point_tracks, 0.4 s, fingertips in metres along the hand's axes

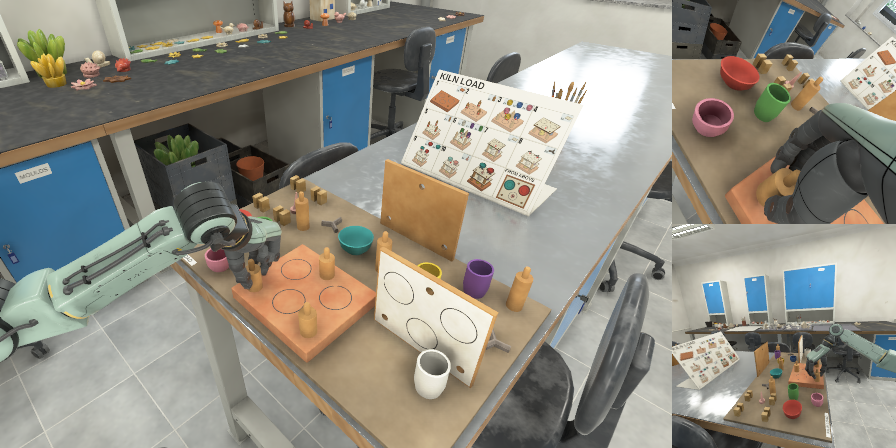R -163 95 817, -2 80 60, 34 -56 76, 24, tips 19 32 149, 31 75 150, 8 75 150, -14 51 67. Base. Camera 645, 0 -80 -60
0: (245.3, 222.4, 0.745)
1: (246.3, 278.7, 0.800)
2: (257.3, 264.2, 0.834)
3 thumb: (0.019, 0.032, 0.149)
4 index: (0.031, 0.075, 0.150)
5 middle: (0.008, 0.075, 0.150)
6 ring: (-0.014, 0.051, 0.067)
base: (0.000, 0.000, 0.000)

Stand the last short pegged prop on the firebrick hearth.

0: (245.5, 222.4, 0.745)
1: (246.0, 279.3, 0.799)
2: (258.1, 263.5, 0.835)
3 thumb: (0.018, 0.030, 0.149)
4 index: (0.031, 0.077, 0.150)
5 middle: (0.008, 0.078, 0.150)
